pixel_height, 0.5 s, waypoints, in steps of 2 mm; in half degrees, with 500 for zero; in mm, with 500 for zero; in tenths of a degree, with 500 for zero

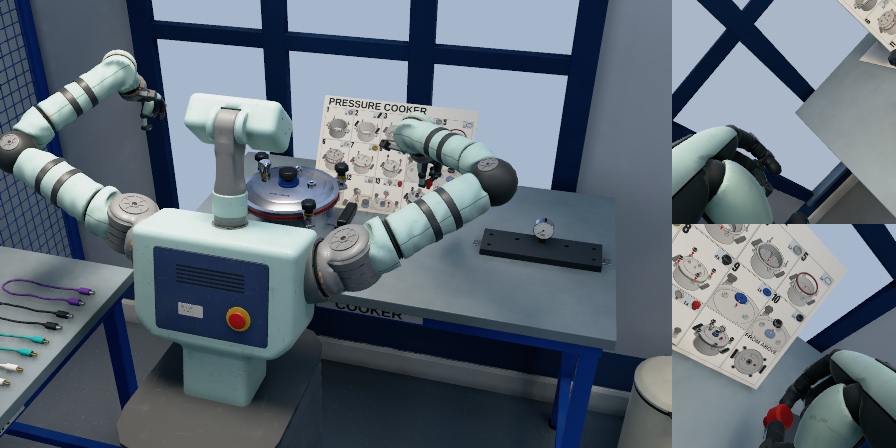R 214 892 1640, 0 100 0, 63 0 78, 6, tips 15 25 90, 15 51 92, 5 37 53. L -450 781 1749, 1 100 0, -29 0 -96, 25, tips 13 -14 91, 13 -65 92, 6 -37 63. Base. Camera 1924, -1 52 85, 100 1 0

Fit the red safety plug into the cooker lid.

R376179521500489500494t500507497i501493496m500500500 L154125571500500500501t500500500i500499500m500500499 B500500500
